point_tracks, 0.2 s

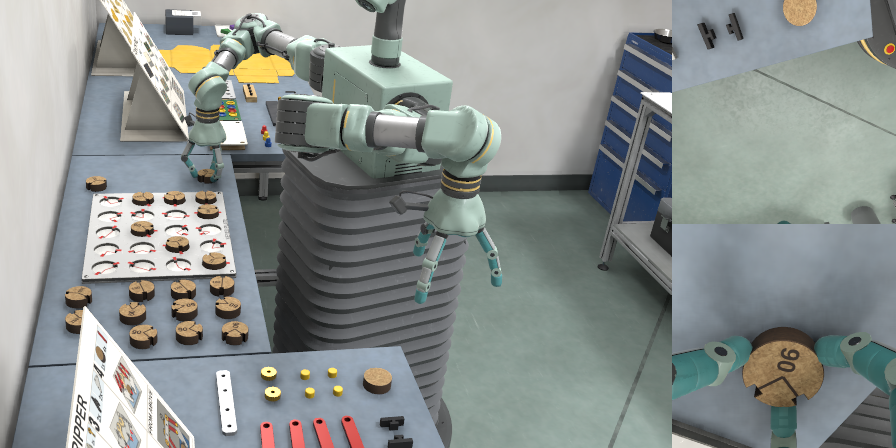R -338 -135 2126, -8 88 47, 98 -2 20, 45, tips 0 -31 146, 26 15 146, -26 15 146. L 176 80 1304, -8 88 47, -44 -46 78, 142, tips 0 82 147, 71 -41 147, -71 -41 147. Base. Camera 932, 8 -88 -47
0: (206.6, 129.1, 2.069)
1: (193.9, 171.8, 2.119)
2: (218.9, 171.6, 2.132)
3: (0.000, -0.031, 0.146)
4: (0.026, 0.015, 0.146)
5: (-0.026, 0.015, 0.146)
10: (455.4, 206.6, 1.247)
11: (418.5, 248.5, 1.367)
12: (473.1, 299.3, 1.241)
13: (0.000, 0.082, 0.147)
14: (0.071, -0.041, 0.147)
15: (-0.071, -0.041, 0.147)
base: (0.000, 0.000, 0.000)

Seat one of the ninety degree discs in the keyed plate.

0: (206.5, 129.0, 2.069)
1: (196.6, 171.7, 2.121)
2: (216.0, 171.6, 2.131)
3: (0.000, -0.020, 0.142)
4: (0.011, 0.007, 0.140)
5: (-0.012, 0.007, 0.140)
10: (455.6, 206.5, 1.248)
11: (418.5, 248.4, 1.367)
12: (473.1, 299.2, 1.242)
